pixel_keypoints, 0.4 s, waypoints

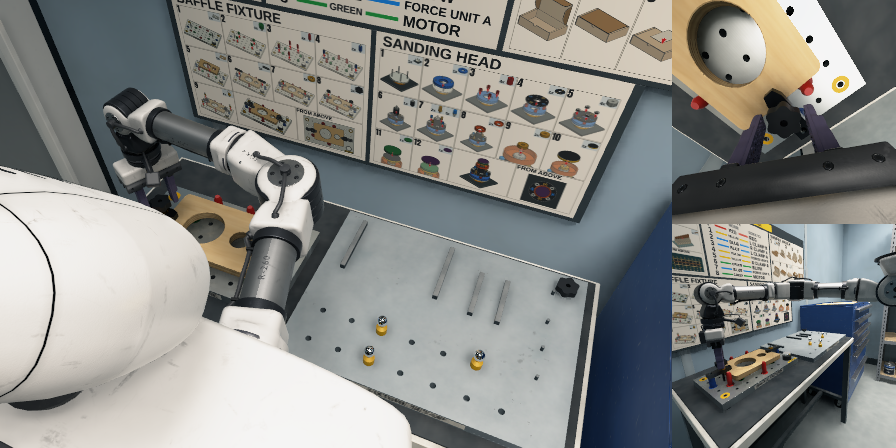R -358 -45 1110, 1 67 74, -78 47 -42, 48. Base. Camera 887, 0 -67 -74

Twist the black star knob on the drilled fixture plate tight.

R309399500335459496314473504
